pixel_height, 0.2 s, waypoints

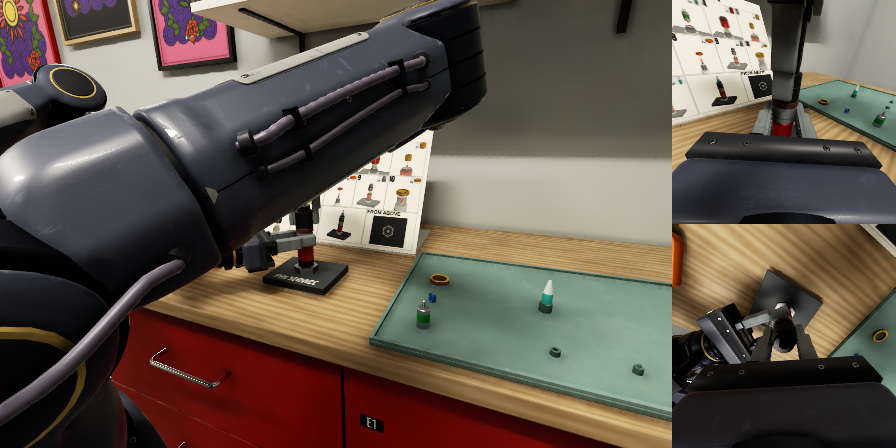R -63 166 605, -1 100 0, 99 1 16, 31. L -62 205 606, 92 0 39, 39 0 -92, 29. Base. Camera 288, -1 29 96, 100 3 0

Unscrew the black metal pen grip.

R303216124500500499515 L305237083500500500472 B500500500
